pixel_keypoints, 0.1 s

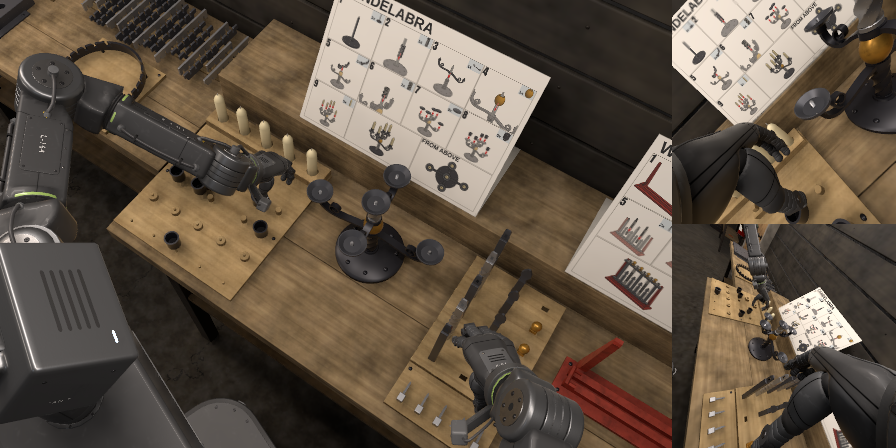R 183 205 871, -1 46 89, -18 -87 45, 81, tips 13 -10 103, 18 89 104, 3 89 105, -11 90 102, -24 88 86. L -118 -70 1257, 0 46 89, -62 70 -36, 46, tips 13 -10 105, 20 -68 105, 5 -68 105, -9 -34 55, -18 -33 49. Base. Camera 1190, 1 -46 -89

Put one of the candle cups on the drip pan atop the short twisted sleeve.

R651683500642776500622669500 L420433512418497511434464511t500493499i500504499m500503499r500500499l500500501
